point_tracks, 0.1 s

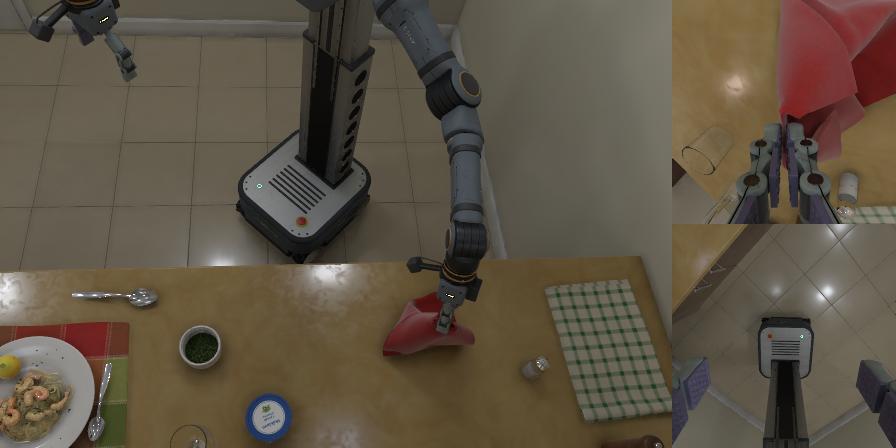R -407 -294 1005, -8 45 89, -75 -62 24, 106. L 225 206 1163, -6 77 64, 42 -56 71, 3. Camera 1295, 8 -45 -89
0: (87.2, 5.8, 0.898)
1: (131.0, 78.6, 0.989)
2: (85.4, 40.0, 1.020)
10: (454.7, 281.5, 1.086)
11: (445.0, 318.4, 1.171)
12: (441.9, 326.0, 1.154)

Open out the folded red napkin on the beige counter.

0: (87.1, 5.9, 0.898)
1: (131.0, 78.6, 0.989)
2: (85.4, 40.1, 1.020)
10: (453.5, 288.3, 1.098)
11: (444.4, 327.4, 1.176)
12: (442.2, 333.9, 1.161)
